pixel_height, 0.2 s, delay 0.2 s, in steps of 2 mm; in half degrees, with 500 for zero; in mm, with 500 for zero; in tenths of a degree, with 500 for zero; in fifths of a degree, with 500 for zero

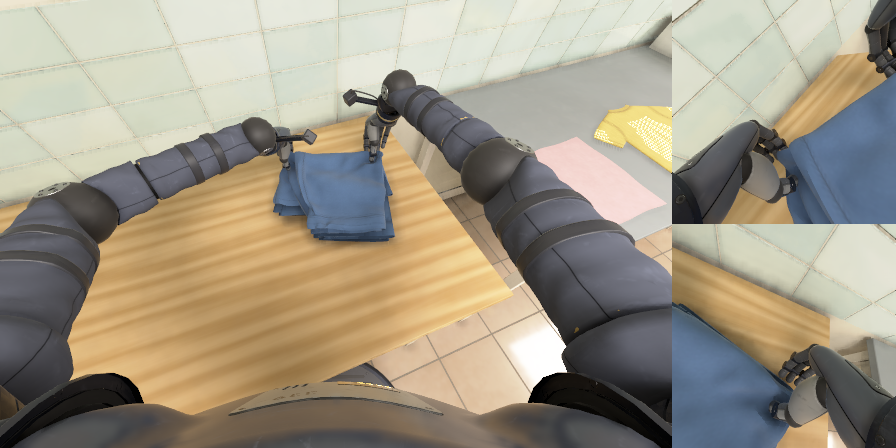R 98 554 596, -6 95 -32, -9 31 95, 36, tips 15 21 125, 21 72 125, 4 72 125, -13 73 122, -27 75 109. L -134 549 566, 5 99 10, 1 10 -99, 31, tips 15 -24 124, 21 -70 126, 4 -69 125, -13 -70 121, -28 -72 109. Base. Head 0 57. Camera 1418, 0 84 54, 100 0 0

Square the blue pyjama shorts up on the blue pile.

R370150436502499500499t500499500i500500500m500500500r500499500l499500500 L283156436500500499500t500500500i500500500m500500500r500500500l500500500
